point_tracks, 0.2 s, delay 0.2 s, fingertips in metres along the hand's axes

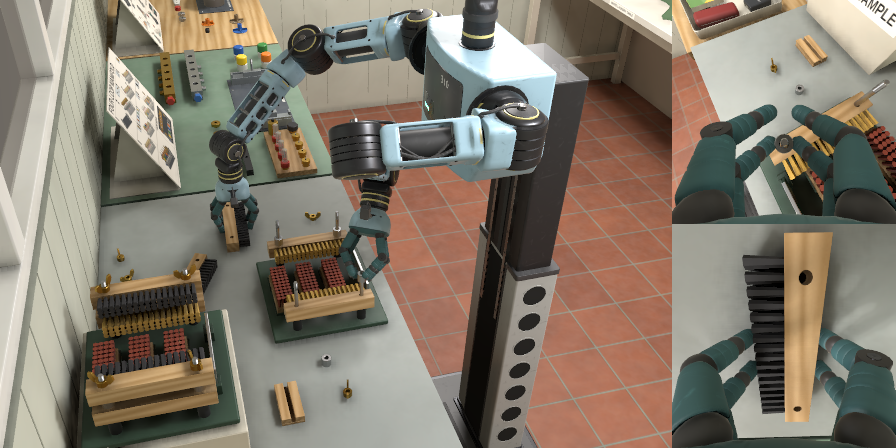R -255 -5 1864, 1 81 59, -98 12 -15, 54, tips 19 -33 131, 19 37 132, -19 37 132, -19 -33 131. L 52 99 1501, -20 97 -13, -96 -16 24, 13, tips 19 15 131, 19 -14 131, -19 -15 131, -19 15 131. Base. Camera 1115, -1 -81 -59
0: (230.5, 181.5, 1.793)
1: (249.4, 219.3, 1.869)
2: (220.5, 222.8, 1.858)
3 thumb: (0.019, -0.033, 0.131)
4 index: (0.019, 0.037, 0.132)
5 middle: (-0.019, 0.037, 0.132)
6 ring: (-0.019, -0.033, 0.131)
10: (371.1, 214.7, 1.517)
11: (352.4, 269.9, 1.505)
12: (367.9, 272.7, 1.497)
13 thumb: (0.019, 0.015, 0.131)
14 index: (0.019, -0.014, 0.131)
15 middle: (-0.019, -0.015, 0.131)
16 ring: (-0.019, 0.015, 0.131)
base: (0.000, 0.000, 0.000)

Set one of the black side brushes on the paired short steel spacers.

0: (229.9, 176.0, 1.784)
1: (245.5, 214.6, 1.859)
2: (223.3, 217.3, 1.850)
3 thumb: (0.019, -0.009, 0.124)
4 index: (0.019, -0.003, 0.118)
5 middle: (-0.019, -0.002, 0.119)
6 ring: (-0.019, 0.003, 0.118)
10: (370.9, 214.6, 1.517)
11: (352.2, 269.8, 1.506)
12: (367.6, 272.6, 1.498)
14 index: (0.019, -0.015, 0.131)
15 middle: (-0.019, -0.003, 0.126)
16 ring: (-0.019, 0.004, 0.127)
